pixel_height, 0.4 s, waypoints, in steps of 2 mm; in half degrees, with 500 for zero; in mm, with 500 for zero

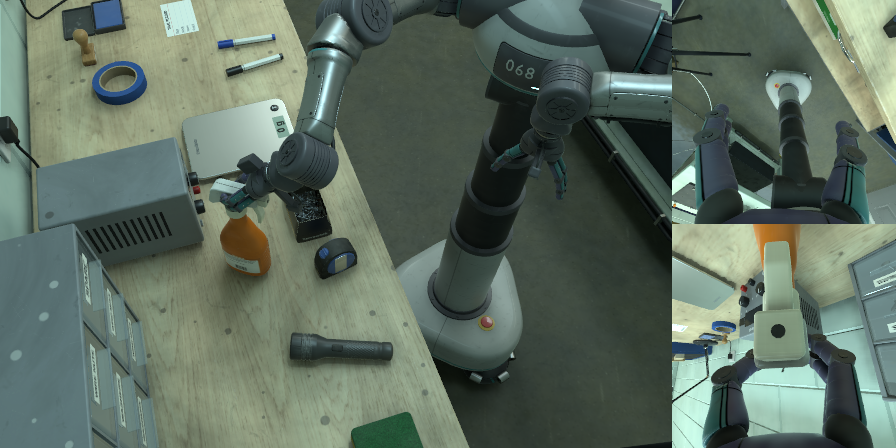R -161 721 537, -69 69 23, -31 0 -95, 17, tips 0 -15 95, 8 14 96, -8 14 96. L 273 693 539, 0 100 0, -88 0 47, 83, tips 0 50 96, 8 -49 97, -8 -49 97. Camera 1839, -1 83 55, 100 1 0

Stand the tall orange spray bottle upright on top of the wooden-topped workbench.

R233195554500500500485t500533477i500469478m500470479 L528177573
